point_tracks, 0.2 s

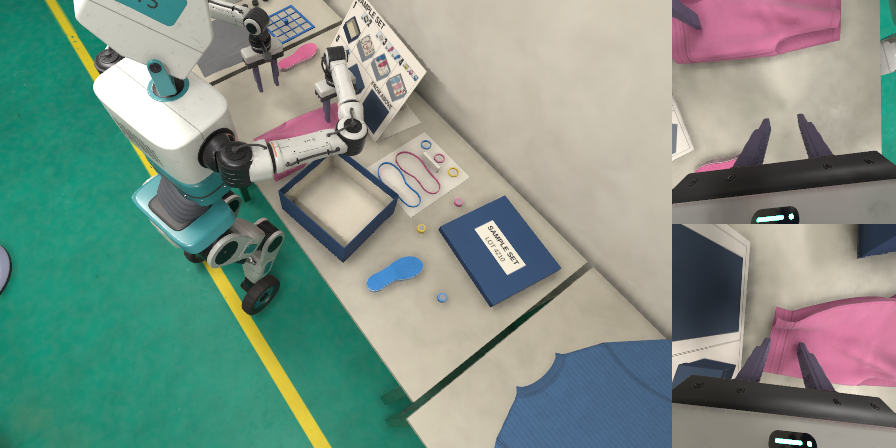R -3 -388 1506, -1 44 90, -87 43 -22, 50. L -241 -495 1498, -1 44 90, -87 44 -22, 51. Base. Camera 1214, 1 -43 -90
0: (334.6, 90.1, 1.398)
1: (342.8, 110.7, 1.514)
2: (325.6, 118.1, 1.498)
10: (262.4, 57.0, 1.391)
11: (258.2, 87.3, 1.491)
12: (276.2, 80.2, 1.506)
base: (0.000, 0.000, 0.000)

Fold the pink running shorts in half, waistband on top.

0: (334.6, 90.9, 1.401)
1: (342.8, 111.4, 1.517)
2: (325.6, 118.8, 1.501)
